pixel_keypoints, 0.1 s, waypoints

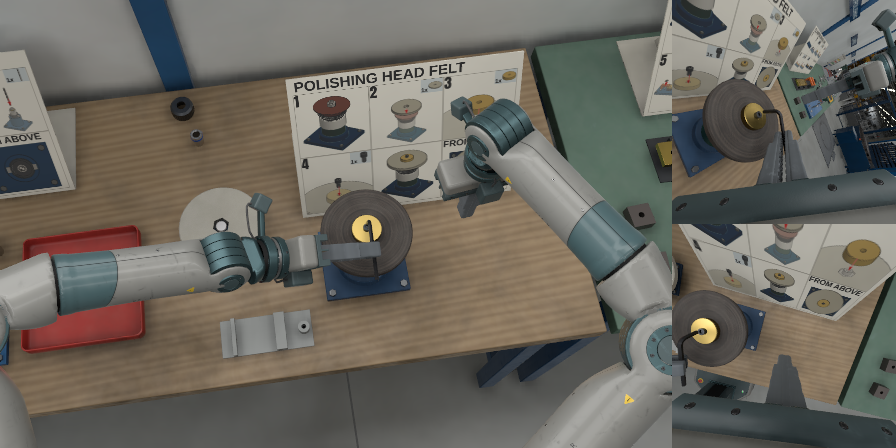R 216 -26 1188, 0 37 93, 96 -25 10, 0. L 56 45 1161, 84 -4 54, 53 -17 -83, 5. Base. Camera 1313, 0 -37 -93

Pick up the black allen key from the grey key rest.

R641429500 L470547501537539503530541499 B501500500
